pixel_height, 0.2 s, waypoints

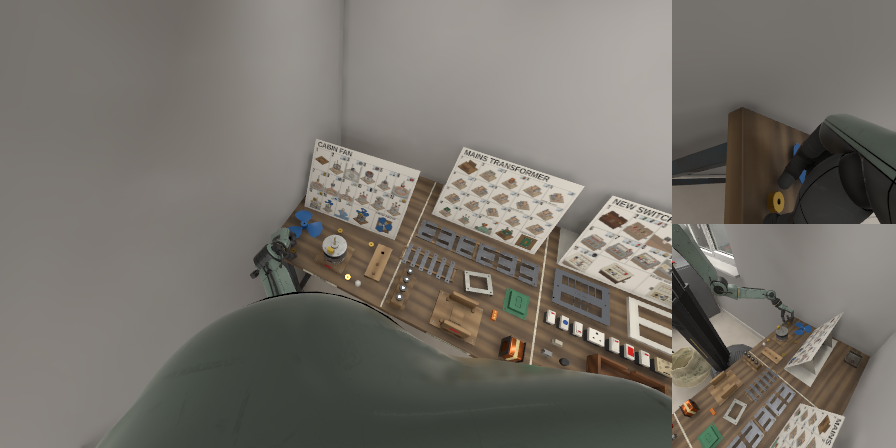R -174 978 505, 39 91 15, -36 0 93, 17, tips 19 32 149, 21 82 150, 8 52 88, -13 48 80. Base. Head -17 57. Camera 1001, 0 84 54, 100 0 0

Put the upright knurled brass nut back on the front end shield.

R291249023493500518500t500500500i500500500m500500502r500500500 B500500500
